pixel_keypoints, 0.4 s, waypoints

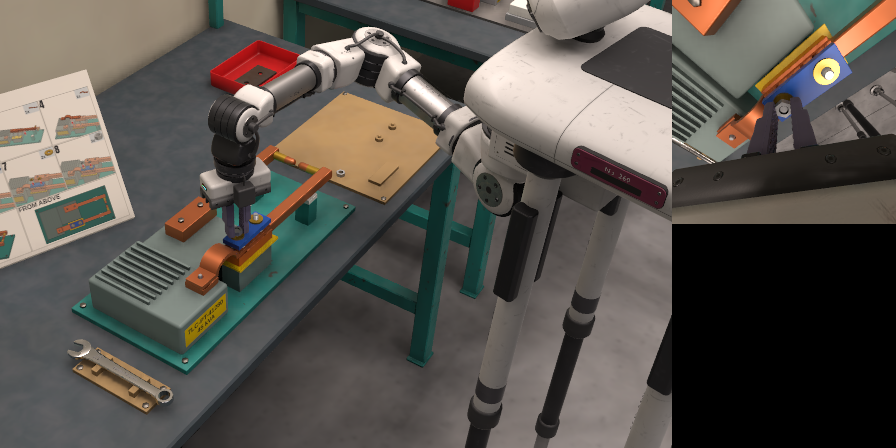R -173 6 1643, -4 78 63, 86 -29 42, 16. Base. Camera 2044, 5 -77 -63

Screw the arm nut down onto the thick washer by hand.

R399420500395500507405505494 B500500500
